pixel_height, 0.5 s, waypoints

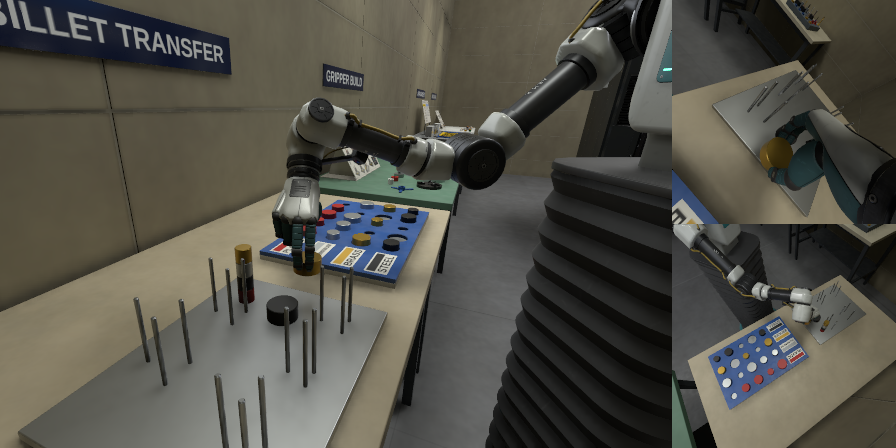R -45 261 550, -1 100 0, -6 0 -100, 44, tips 16 16 125, 24 76 125, 6 75 126, -10 41 57, -22 41 51. Base. Camera 339, 1 34 94, 100 -3 0

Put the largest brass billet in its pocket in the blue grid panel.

R335231081500487499485t503538488i498480495m500481493r500502499l500500500 B500500500
